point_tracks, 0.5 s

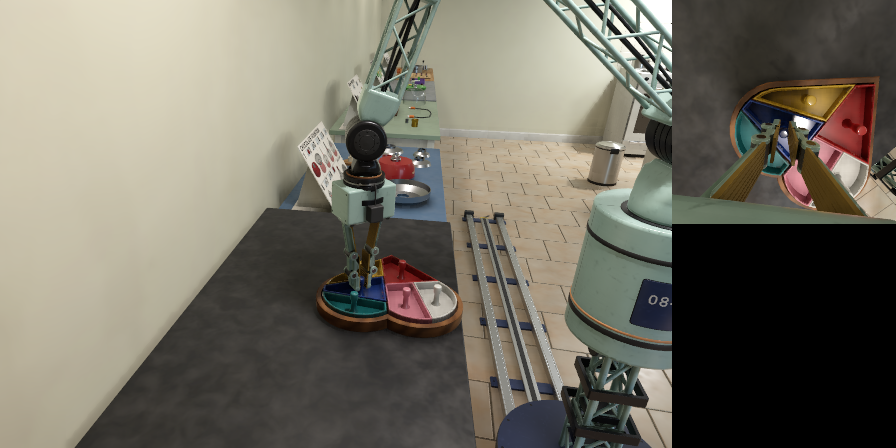R 58 128 1116, -1 91 42, 89 -18 41, 16. Base. Camera 646, 1 -91 -42
0: (361.0, 231.5, 1.066)
1: (352.6, 279.0, 1.109)
2: (366.0, 275.5, 1.123)
base: (0.000, 0.000, 0.000)

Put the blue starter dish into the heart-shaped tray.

0: (361.0, 230.6, 1.065)
1: (349.0, 279.1, 1.104)
2: (369.5, 273.9, 1.127)
